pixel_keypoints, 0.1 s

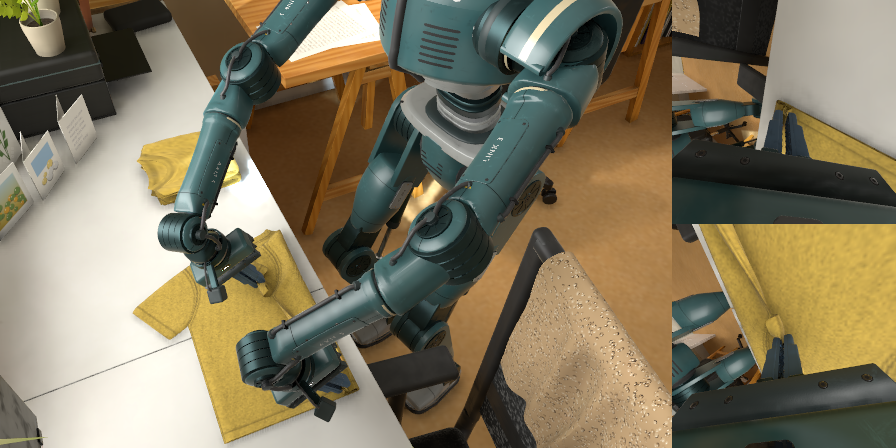R -149 102 1112, 45 42 79, -80 59 14, 3. L 5 259 977, 51 37 78, -75 63 20, 6. Base. Camera 931, 1 -66 -75

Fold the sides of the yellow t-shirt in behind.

R380543498425571497411587499 L460716497493745498510724496
